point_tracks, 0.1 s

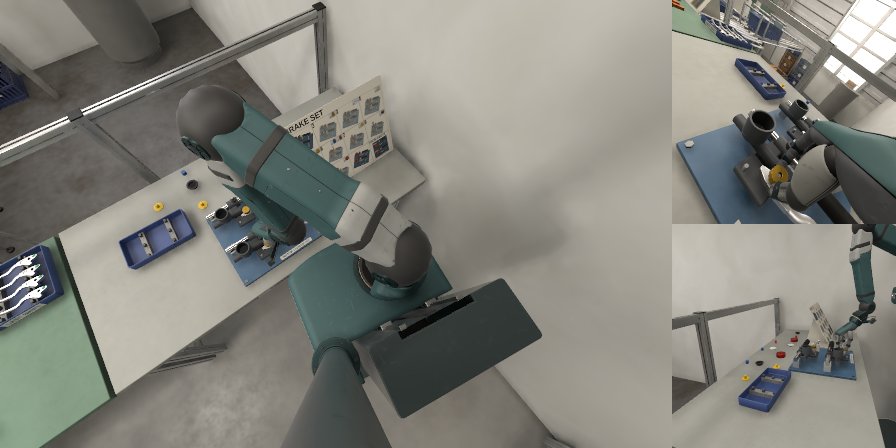R -230 61 886, -8 47 88, -80 -56 22, 9, tips 11 29 124, 16 61 125, 7 45 62. Base. Head -25 68. Camera 933, 0 -37 -93
0: (260.1, 224.7, 0.780)
1: (269.4, 243.7, 0.882)
2: (262.9, 238.7, 0.889)
3: (0.011, 0.029, 0.124)
4: (0.016, 0.061, 0.125)
5: (0.007, 0.045, 0.062)
base: (0.000, 0.000, 0.000)
head: (-0.437, 1.188)

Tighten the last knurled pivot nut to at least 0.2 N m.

0: (262.1, 223.0, 0.783)
1: (268.6, 242.4, 0.884)
2: (264.5, 238.7, 0.889)
3: (0.026, 0.068, 0.105)
4: (0.023, 0.024, 0.105)
